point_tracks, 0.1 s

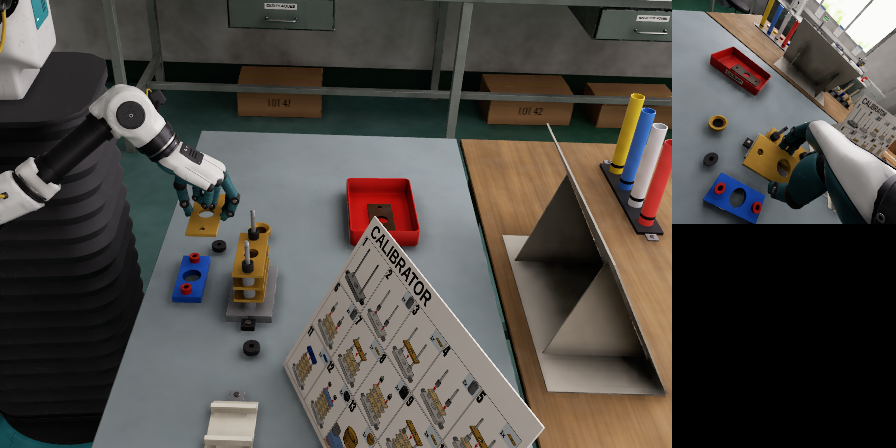R -225 -25 1252, -3 81 59, 100 3 0, 45, tips 15 17 124, 24 77 125, 6 77 125, -10 42 56, -22 42 51. Base. Camera 1683, 3 -81 -58
0: (200.0, 149.1, 1.181)
1: (187.1, 208.2, 1.252)
2: (224.5, 209.5, 1.252)
3: (0.015, 0.017, 0.124)
4: (0.024, 0.077, 0.125)
5: (0.006, 0.077, 0.125)
6: (-0.010, 0.042, 0.056)
7: (-0.022, 0.042, 0.051)
base: (0.000, 0.000, 0.000)

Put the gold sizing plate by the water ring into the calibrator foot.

0: (213.0, 141.7, 1.165)
1: (203.1, 202.3, 1.235)
2: (232.6, 203.4, 1.235)
3: (0.019, 0.058, 0.110)
4: (0.022, 0.055, 0.120)
5: (0.005, 0.055, 0.118)
6: (-0.011, 0.042, 0.057)
7: (-0.021, 0.041, 0.052)
